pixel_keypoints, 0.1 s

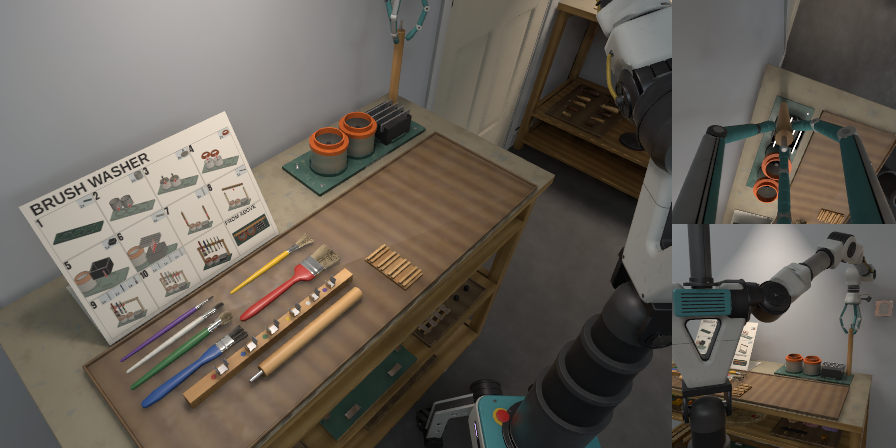R 169 -498 1317, -1 70 72, 55 60 -57, 30, tips 0 -21 200, 18 11 199, -18 11 200. Base. Camera 851, 2 -70 -72

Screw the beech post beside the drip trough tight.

R567151500558214498567223502t500502500i498499500m502499500 B500500500
